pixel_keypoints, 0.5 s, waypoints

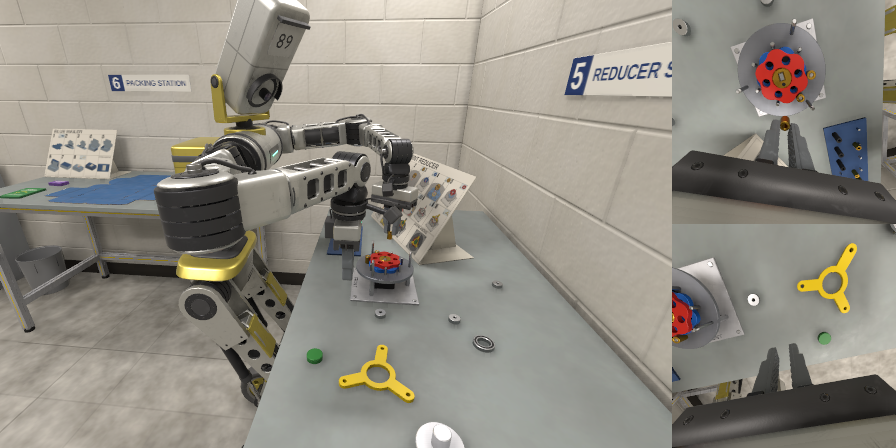R 24 95 659, 0 93 38, -11 38 -92, 16. L 150 14 876, -2 92 38, -82 -23 53, 13. Base. Camera 485, 1 -93 -38

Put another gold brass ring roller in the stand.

R512486502512562501510575501 L560458495552520493560523497 B500500500
